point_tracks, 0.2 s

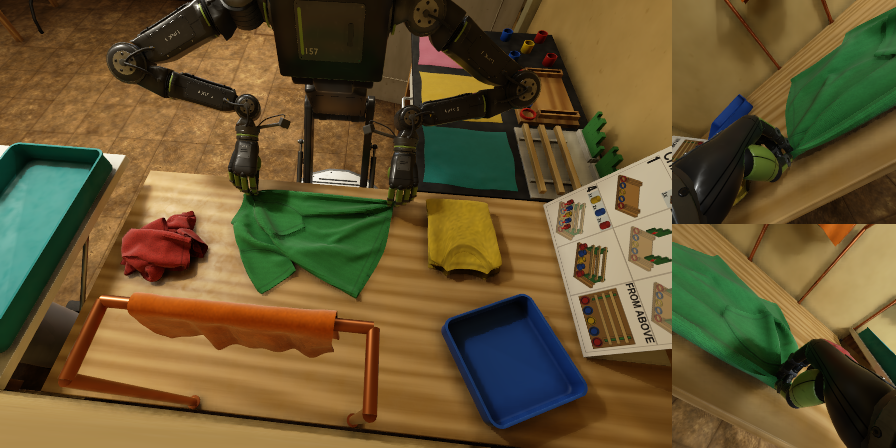R -236 -103 977, -2 68 73, -10 72 -68, 0, tips 16 43 123, 20 58 126, 5 57 125, -12 51 122, -28 53 109. L 161 -69 958, -2 68 73, 10 -73 68, 0, tips 18 -47 122, 23 -59 126, 4 -54 124, -12 -52 122, -28 -54 109. Base. Camera 812, 0 -52 -86
0: (246.9, 153.3, 0.889)
1: (254.7, 185.5, 0.984)
2: (253.0, 190.0, 0.970)
3: (0.016, 0.043, 0.123)
4: (0.020, 0.058, 0.126)
5: (0.005, 0.057, 0.125)
6: (-0.012, 0.051, 0.122)
7: (-0.028, 0.053, 0.109)
10: (398.0, 165.0, 0.870)
11: (391.3, 196.5, 0.964)
12: (391.4, 201.3, 0.951)
13: (0.018, -0.047, 0.122)
14: (0.023, -0.059, 0.126)
15: (0.004, -0.054, 0.124)
16: (-0.012, -0.052, 0.122)
17: (-0.028, -0.054, 0.109)
base: (0.000, 0.000, 0.000)

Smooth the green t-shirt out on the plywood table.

0: (246.9, 153.3, 0.889)
1: (255.2, 184.3, 0.987)
2: (252.4, 191.3, 0.966)
3: (0.016, 0.031, 0.123)
4: (0.021, 0.065, 0.125)
5: (0.004, 0.067, 0.125)
6: (-0.012, 0.064, 0.122)
7: (-0.028, 0.067, 0.110)
10: (398.0, 165.0, 0.870)
11: (391.3, 195.3, 0.968)
12: (391.5, 202.6, 0.947)
13: (0.016, -0.031, 0.123)
14: (0.021, -0.065, 0.125)
15: (0.004, -0.066, 0.125)
16: (-0.012, -0.064, 0.122)
17: (-0.029, -0.067, 0.110)
